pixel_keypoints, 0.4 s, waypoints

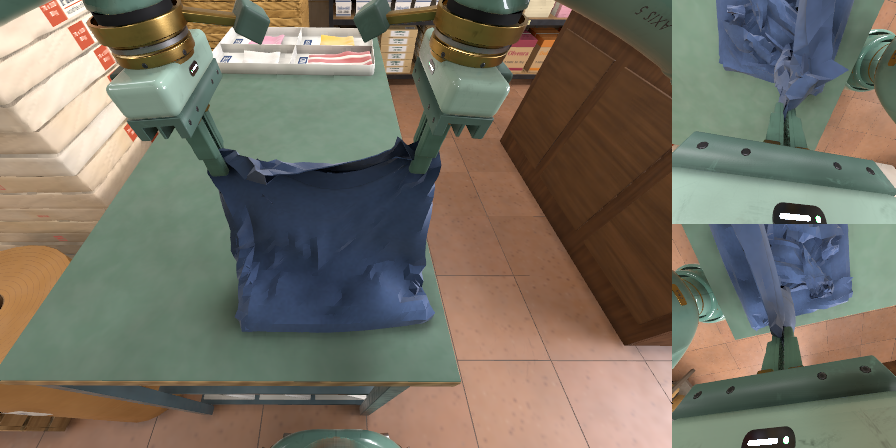R 102 -78 335, -9 59 80, 0 -81 59, 3. L -143 -75 332, 8 59 80, 0 80 -59, 4. Base. Head 0 52. Camera 1280, 0 -62 -79

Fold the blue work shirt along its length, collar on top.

R607275662573415624571402613 L350277664394419626397404614 B500500500 E501500
